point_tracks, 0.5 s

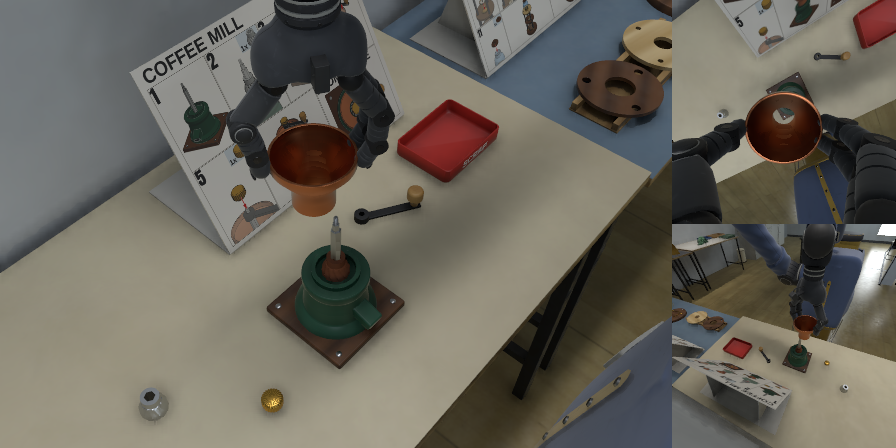R -25 -78 792, 0 64 77, 96 -21 17, 90, tips 0 -59 176, 15 54 178, -15 54 178. Camera 873, 0 -64 -77
0: (308.7, 61.5, 0.701)
1: (262.1, 161.0, 0.783)
2: (360.4, 141.7, 0.802)
3: (0.000, -0.059, 0.176)
4: (0.015, 0.054, 0.178)
5: (-0.015, 0.054, 0.178)

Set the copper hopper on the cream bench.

0: (251.1, 66.6, 0.699)
1: (217.1, 164.3, 0.782)
2: (303.3, 147.6, 0.799)
3: (0.000, -0.039, 0.175)
4: (0.015, 0.039, 0.177)
5: (-0.015, 0.037, 0.177)
